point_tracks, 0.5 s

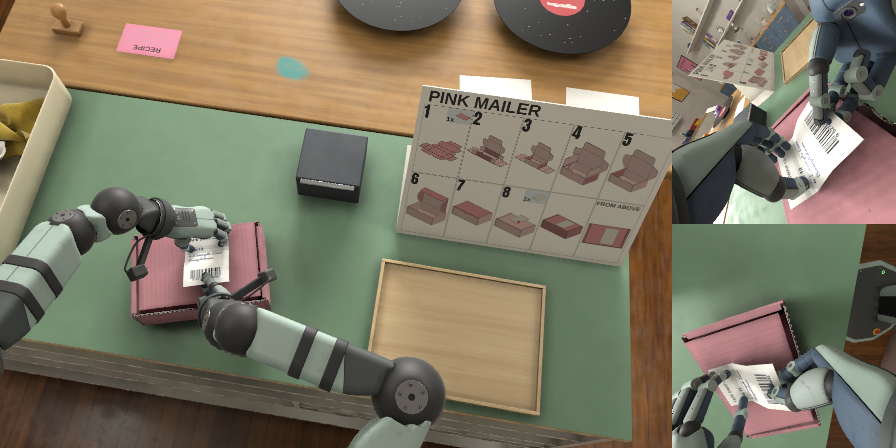R -214 96 1043, -48 -60 64, 7 70 71, 0, tips 13 32 104, 20 41 105, 6 41 105, -8 36 48. L -227 35 1085, 0 38 92, -96 25 -11, 39, tips 13 -13 104, 17 -65 105, 3 -65 105, -11 -66 102. Base. Camera 1100, 1 -38 -92
0: (234.3, 331.7, 0.967)
1: (205.7, 276.8, 1.036)
2: (208.3, 284.3, 1.050)
3: (0.013, 0.032, 0.104)
4: (0.020, 0.041, 0.105)
5: (0.006, 0.041, 0.105)
6: (-0.008, 0.036, 0.048)
10: (189.9, 215.9, 0.974)
11: (187.6, 247.6, 1.082)
12: (221.3, 238.9, 1.088)
13: (0.013, -0.013, 0.104)
14: (0.017, -0.065, 0.105)
15: (0.003, -0.065, 0.105)
16: (-0.011, -0.066, 0.102)
base: (0.000, 0.000, 0.000)

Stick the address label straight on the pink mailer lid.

0: (234.5, 331.1, 0.967)
1: (205.8, 276.2, 1.036)
2: (208.4, 283.8, 1.050)
3: (0.014, 0.040, 0.102)
4: (0.019, 0.038, 0.104)
5: (0.005, 0.038, 0.104)
10: (190.9, 217.9, 0.982)
11: (188.5, 249.2, 1.090)
12: (221.9, 240.5, 1.096)
16: (-0.011, -0.065, 0.102)
